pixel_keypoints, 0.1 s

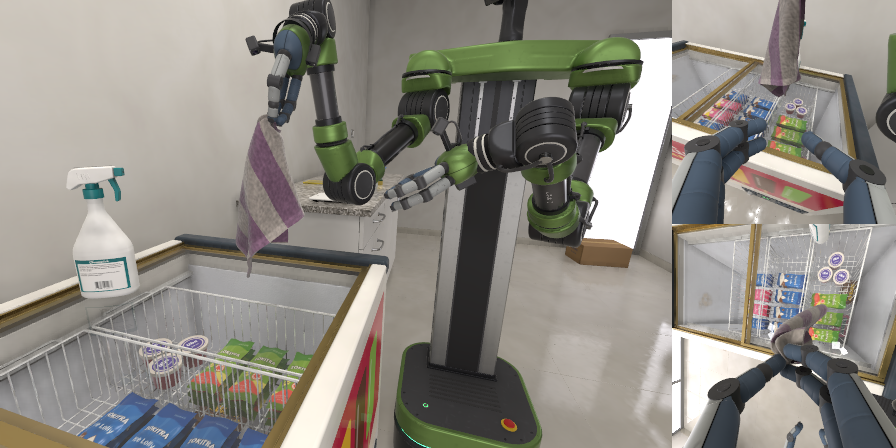R -104 -184 531, -25 97 -5, 4 6 100, 0, tips 0 -7 144, 12 8 146, -12 1 146. L 104 -50 554, -89 44 16, 5 -26 96, 37, tips 0 28 145, 12 -27 147, -12 -26 146. Camera 1163, 1 -97 -25

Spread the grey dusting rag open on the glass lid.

R456238501437333500439340500t500530480i500477487m500477485 L621409500555452504560460495t500500500i500500500m500500500
